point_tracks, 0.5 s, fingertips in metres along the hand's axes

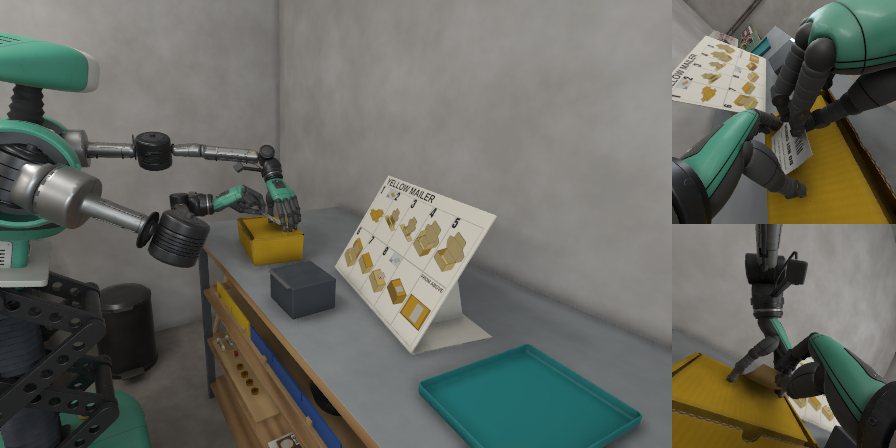R -227 -42 1146, 75 49 45, 59 -81 -9, 0, tips 15 41 124, 23 51 125, 7 52 124, -10 43 56, -22 42 50. L -179 -2 1185, -1 96 27, -55 -23 80, 96, tips 15 8 123, 21 -106 124, 4 -106 126, -13 -107 121, -28 -105 102. Base. Camera 1224, 4 -96 -29
0: (223.8, 187.7, 1.093)
1: (257.1, 211.7, 1.147)
2: (260.9, 206.3, 1.146)
3 thumb: (0.015, 0.041, 0.124)
4 index: (0.023, 0.051, 0.125)
5 middle: (0.007, 0.052, 0.124)
6 ring: (-0.010, 0.043, 0.056)
7 little: (-0.022, 0.042, 0.050)
10: (276.1, 184.0, 1.152)
11: (269.4, 218.3, 1.231)
12: (285.6, 227.0, 1.138)
13 thumb: (0.015, 0.008, 0.123)
14 index: (0.021, -0.106, 0.124)
15 middle: (0.004, -0.106, 0.126)
16 ring: (-0.013, -0.107, 0.121)
17 little: (-0.028, -0.105, 0.102)
base: (0.000, 0.000, 0.000)

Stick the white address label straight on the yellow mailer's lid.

0: (225.3, 188.1, 1.095)
1: (258.4, 212.1, 1.150)
2: (262.2, 206.7, 1.148)
3 thumb: (0.020, 0.055, 0.119)
4 index: (0.021, 0.043, 0.122)
5 middle: (0.006, 0.046, 0.121)
7 little: (-0.021, 0.041, 0.051)
10: (276.6, 187.1, 1.152)
11: (269.1, 220.5, 1.233)
12: (285.2, 230.3, 1.141)
15 middle: (0.004, -0.105, 0.127)
